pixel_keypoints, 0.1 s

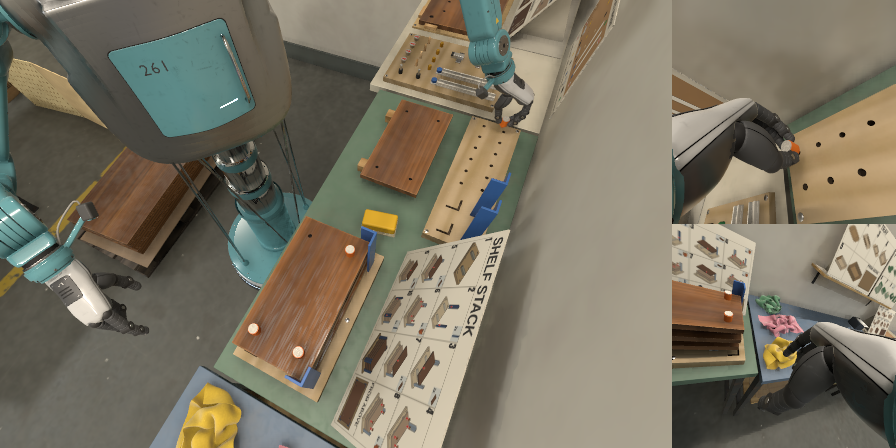R -354 149 608, 30 36 88, 42 78 -46, 50, tips 15 2 124, 15 91 126, 6 43 74. L 457 -281 919, 7 44 89, -98 -13 14, 12, tips 15 -33 124, 24 -61 125, 6 -60 125. Base. Camera 808, -6 -45 -89

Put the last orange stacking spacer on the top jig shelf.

R237605500300600498305648502t500500500i501500499m500500500 L673289473651344476659345477t500491498i499504499m500505498
